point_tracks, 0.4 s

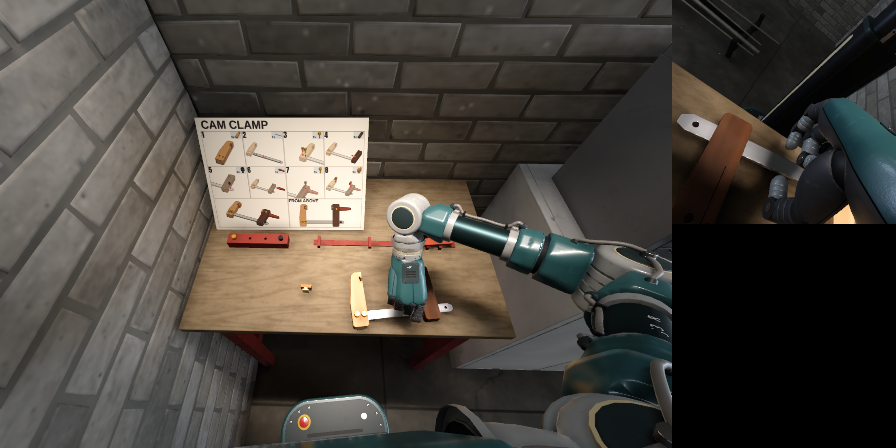R 166 176 646, 5 57 82, 0 82 -58, 17, tips 17 24 107, 17 69 108, 6 43 74, -9 40 66, -21 39 59. Base. Head -5 55. Camera 676, 0 -57 -82
0: (417.4, 278.3, 0.548)
1: (406.1, 292.3, 0.656)
2: (408.5, 308.0, 0.635)
3: (0.017, 0.024, 0.107)
4: (0.017, 0.069, 0.108)
5: (0.006, 0.043, 0.074)
6: (-0.009, 0.040, 0.066)
7: (-0.021, 0.039, 0.059)
base: (0.000, 0.000, 0.000)
head: (-0.083, 0.963)

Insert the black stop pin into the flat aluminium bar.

0: (377.2, 255.7, 0.566)
1: (376.4, 274.4, 0.672)
2: (370.2, 287.4, 0.654)
3: (0.017, 0.025, 0.107)
6: (-0.009, 0.041, 0.066)
7: (-0.021, 0.039, 0.060)
